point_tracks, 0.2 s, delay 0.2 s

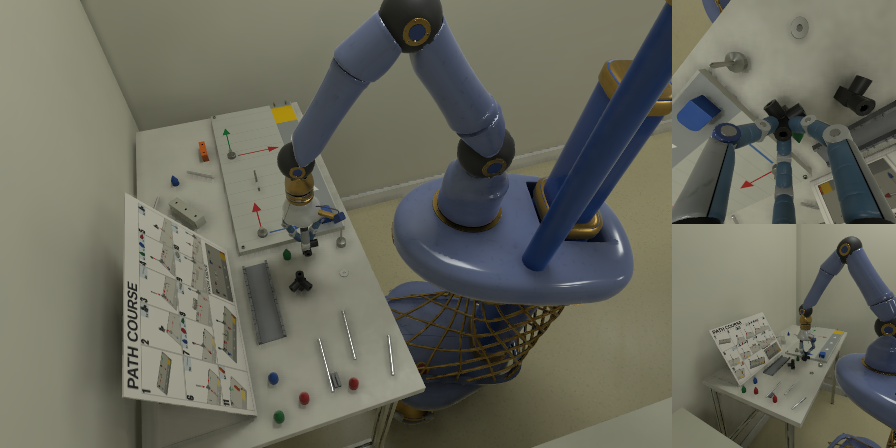R -75 36 1015, 1 64 77, -78 49 -40, 13, tips 0 -16 146, 12 7 146, -12 7 146. Base. Camera 868, -1 -64 -77
0: (300.2, 204.5, 0.923)
1: (309.4, 234.3, 1.022)
2: (298.4, 241.2, 1.009)
3: (0.000, -0.016, 0.146)
4: (0.012, 0.007, 0.146)
5: (-0.012, 0.007, 0.146)
base: (0.000, 0.000, 0.000)

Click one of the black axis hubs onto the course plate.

0: (280.1, 187.1, 0.913)
1: (287.7, 219.4, 1.011)
2: (284.5, 225.5, 0.999)
3: (0.000, -0.002, 0.139)
4: (-0.004, -0.004, 0.135)
5: (0.003, -0.004, 0.136)
